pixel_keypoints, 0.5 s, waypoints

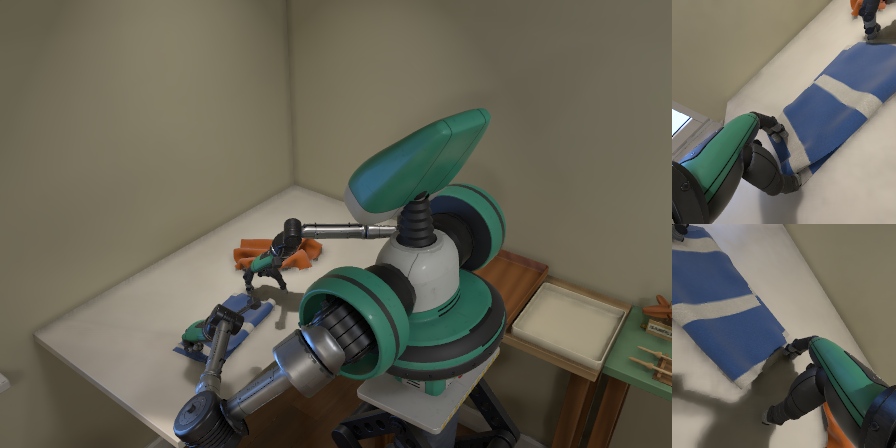R -200 190 1727, 11 83 55, -97 -3 24, 92, tips 15 -6 124, 24 100 125, 6 100 125, -10 40 66, -21 39 59. L -326 329 1504, -6 83 56, 75 41 -52, 61, tips 15 -9 124, 23 -84 126, 7 -85 125, -10 -40 66, -21 -39 60. Base. Camera 1072, 0 -86 -51

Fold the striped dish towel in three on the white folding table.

R424549501451599500412596501t500500500i500500500m500499500r500500500l500500500 L369640501383705499361679502t501500500i500500500m500500500r500500500l500500500 B500500500
